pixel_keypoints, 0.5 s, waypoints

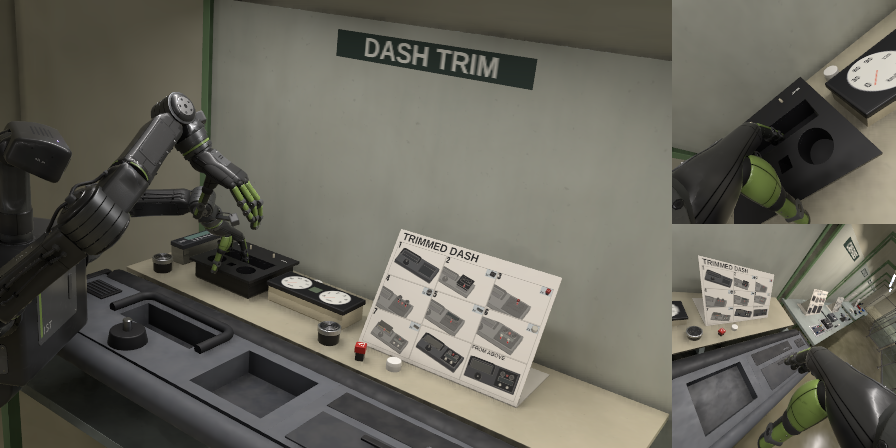R -212 -14 1516, -8 94 33, 99 12 -10, 96, tips 15 -12 123, 21 106 124, 4 106 125, -13 107 122, -28 104 102. L -296 113 2170, -10 95 29, -60 17 -78, 96, tips 15 12 123, 23 -106 124, 6 -106 125, -10 -40 67, -21 -39 60. Base. Camera 887, 8 -94 -33

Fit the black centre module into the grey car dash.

R393399500362483500420493500 L396499500381566504406555497t500487501i500516501m500513500r500500500l500500500 B500500500
